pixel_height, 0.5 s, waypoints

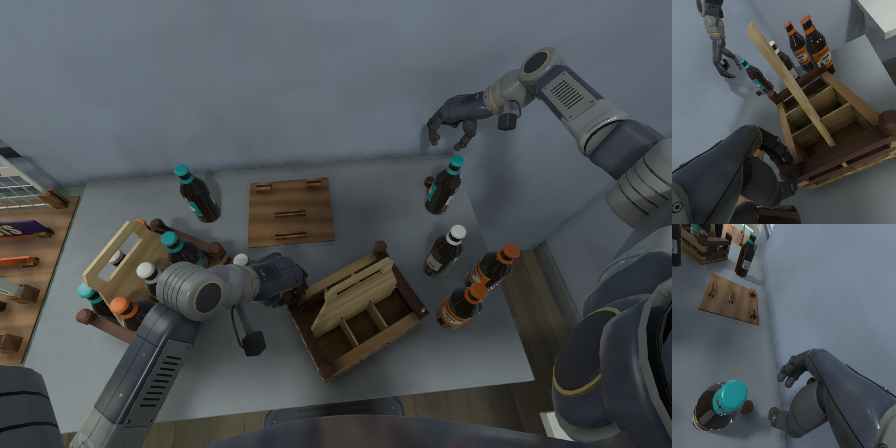R 263 580 555, 0 100 0, -89 0 45, 36, tips 15 21 124, 24 72 125, 6 72 125, -10 40 66, -22 39 59. L -94 635 199, 0 100 0, -79 0 -61, 20, tips 14 -27 125, 24 -62 126, 6 -62 125, -10 -43 56, -22 -42 51. Base. Head -6 60. Camera 747, 0 87 50, 100 0 0

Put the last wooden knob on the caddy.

R440154120t500500500i500500500m500500500r500500500l500501500 L288294113500500500485t502486497i499509497m500503499r500501500l501501501 B500500500 E500500
